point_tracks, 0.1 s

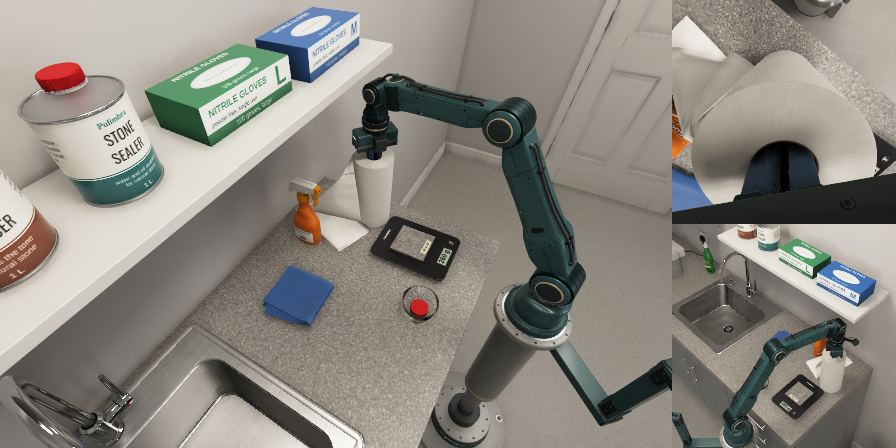R 105 -161 1004, 4 69 73, 95 -24 17, 9. Camera 819, -4 -69 -73
0: (374.2, 127.8, 0.916)
1: (367.8, 166.6, 1.001)
2: (377.3, 164.4, 1.006)

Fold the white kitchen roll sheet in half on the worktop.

0: (373.3, 127.2, 0.913)
1: (364.8, 167.6, 0.994)
2: (378.7, 162.5, 1.007)
